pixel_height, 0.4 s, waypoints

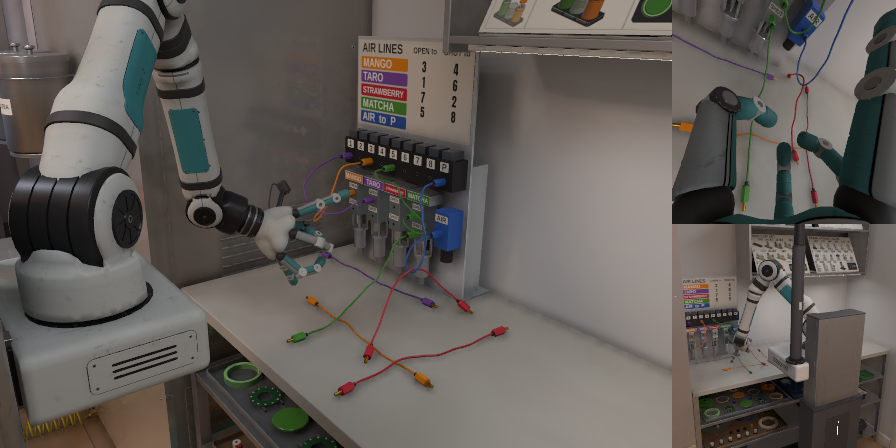R -20 431 1115, 87 45 21, 13 20 -97, 32, tips 0 -25 133, 113 -37 129, 14 19 133, -14 19 133, -113 -37 129. Base. Camera 594, 0 32 95, 100 0 0

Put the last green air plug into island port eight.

R315251168528543531495t500504500i500500500m499498500r501498500l500500500 B500500500
